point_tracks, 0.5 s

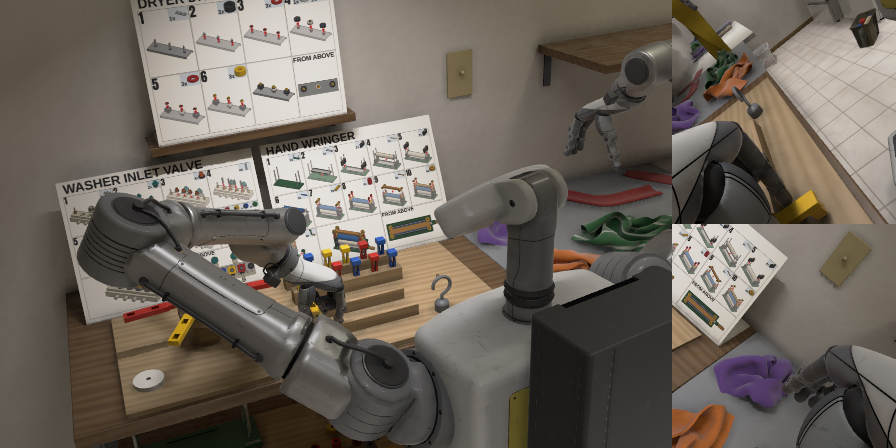R 528 -139 1563, 8 90 42, -46 -34 82, 104, tips 9 -10 133, 25 112 135, 7 113 135, -11 113 131. L -20 192 1433, 8 90 42, -95 20 -26, 9, tips 16 -33 134, 17 -69 136, 6 -46 80, -11 -44 71. Base. Camera 826, -8 -90 -42
0: (594.9, 99.2, 1.513)
1: (613.8, 164.1, 1.512)
2: (569.6, 148.0, 1.614)
3: (0.009, -0.010, 0.133)
4: (0.025, 0.112, 0.135)
5: (0.007, 0.113, 0.135)
6: (-0.011, 0.113, 0.131)
10: (318.9, 268.9, 1.383)
11: (317.1, 326.2, 1.430)
12: (331.4, 322.7, 1.437)
13: (0.016, -0.033, 0.134)
14: (0.017, -0.069, 0.136)
15: (0.006, -0.046, 0.080)
16: (-0.011, -0.044, 0.071)
base: (0.000, 0.000, 0.000)

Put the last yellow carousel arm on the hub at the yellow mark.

0: (594.7, 99.3, 1.513)
1: (613.7, 164.1, 1.513)
2: (569.5, 148.0, 1.614)
10: (318.6, 268.9, 1.383)
11: (319.0, 325.7, 1.431)
12: (329.0, 323.2, 1.437)
13: (0.017, -0.038, 0.134)
14: (0.017, -0.061, 0.136)
15: (0.006, -0.047, 0.080)
